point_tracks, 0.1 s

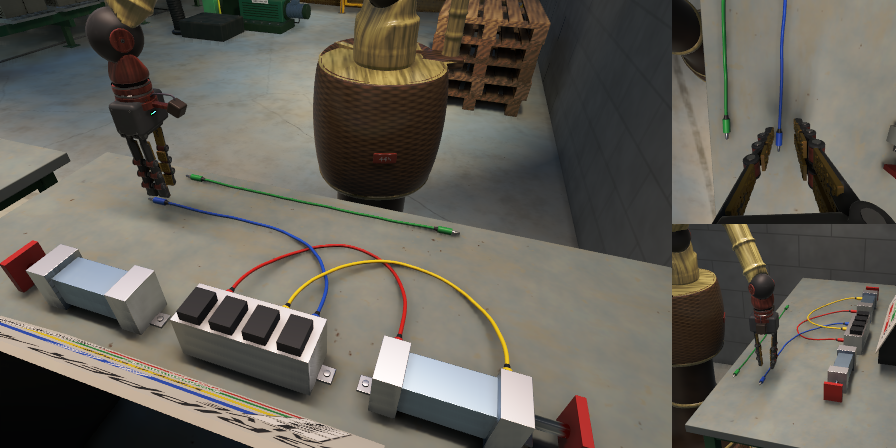R -355 -87 809, 0 78 63, -21 61 -76, 32. Camera 518, 2 -78 -63
0: (144.2, 125.9, 0.733)
1: (168.6, 174.0, 0.828)
2: (154.8, 187.5, 0.789)

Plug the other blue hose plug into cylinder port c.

0: (142.0, 131.2, 0.752)
1: (166.7, 177.6, 0.847)
2: (151.4, 190.8, 0.808)
